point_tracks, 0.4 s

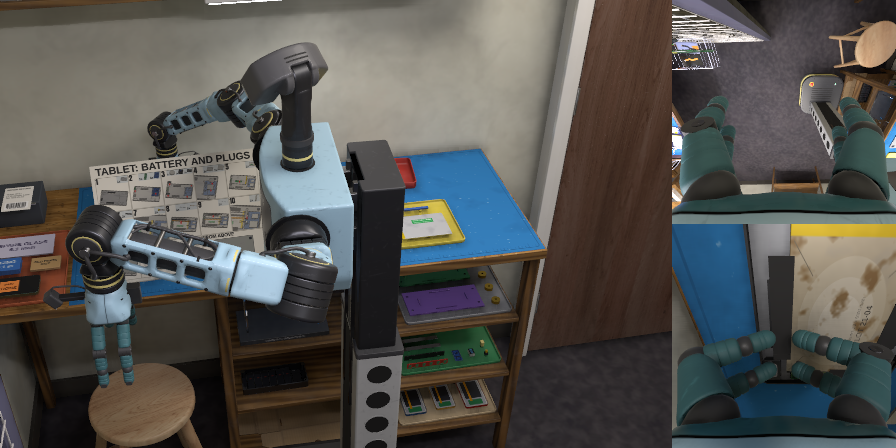R -475 -89 2446, 0 81 59, 20 58 -79, 14, tips 19 -15 109, 19 15 109, -19 15 109, -19 -15 109. L -343 195 1328, 0 81 59, -16 -58 80, 112, tips 19 66 131, 19 -66 131, -19 -66 131, -19 66 131. Base. Camera 2227, 1 -81 -59
0: (166.7, 157.0, 2.375)
1: (171.3, 189.0, 2.459)
2: (171.8, 195.4, 2.433)
3: (0.019, -0.015, 0.109)
4: (0.019, 0.015, 0.109)
5: (-0.019, 0.015, 0.109)
6: (-0.019, -0.015, 0.109)
10: (105.4, 288.3, 1.258)
11: (119.3, 318.3, 1.381)
12: (115.1, 376.7, 1.276)
13: (0.019, 0.066, 0.131)
14: (0.019, -0.066, 0.131)
15: (-0.019, -0.066, 0.131)
16: (-0.019, 0.066, 0.131)
base: (0.000, 0.000, 0.000)

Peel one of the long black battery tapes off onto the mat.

0: (164.7, 157.5, 2.374)
1: (169.3, 189.6, 2.458)
2: (169.8, 196.0, 2.432)
10: (105.6, 288.2, 1.258)
11: (119.4, 318.3, 1.381)
12: (115.2, 376.7, 1.276)
